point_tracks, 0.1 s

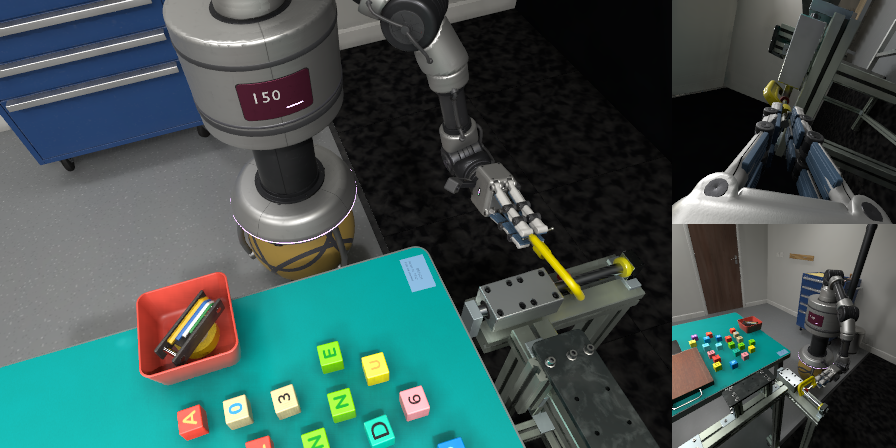R 336 14 871, 26 63 -74, 2 76 65, 14. Camera 1405, -8 -61 -79
0: (493.1, 191.1, 0.959)
1: (528.8, 223.6, 0.860)
2: (524.3, 237.9, 0.882)

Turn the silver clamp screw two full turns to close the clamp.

0: (493.1, 190.8, 0.958)
1: (532.6, 223.7, 0.862)
2: (520.6, 237.7, 0.878)
